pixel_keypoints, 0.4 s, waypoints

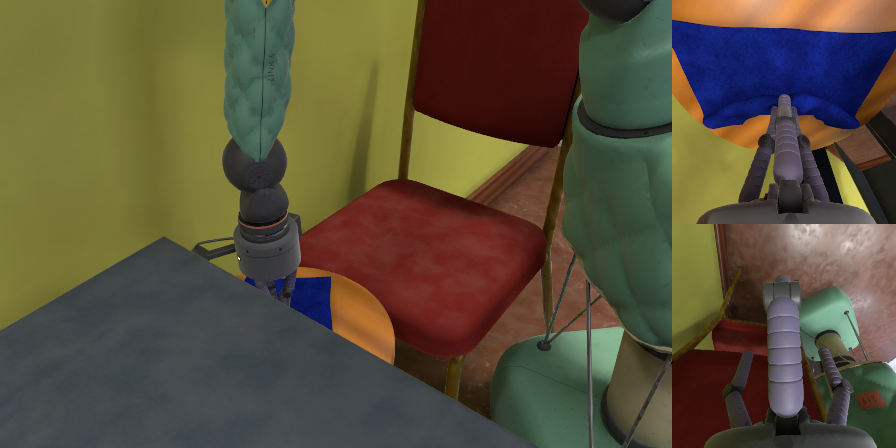R 454 -359 1262, 6 83 56, 100 -9 3, 102. L -82 126 886, 6 82 56, 54 45 -71, 6. Camera 1118, -6 -82 -56

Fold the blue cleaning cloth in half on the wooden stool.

R731145500693237500752230500 L467539508479646509471633505
